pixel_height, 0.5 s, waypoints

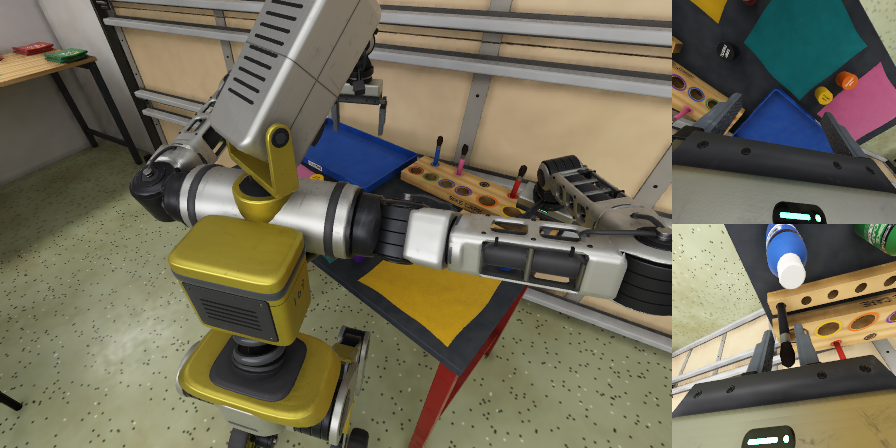R 474 544 595, 29 91 30, -71 -1 71, 29. L 47 392 830, 0 100 0, -96 0 27, 110. Base. Camera 648, -2 66 75, 100 3 0

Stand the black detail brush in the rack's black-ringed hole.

R536231071500499500500 L357127255 B500500500
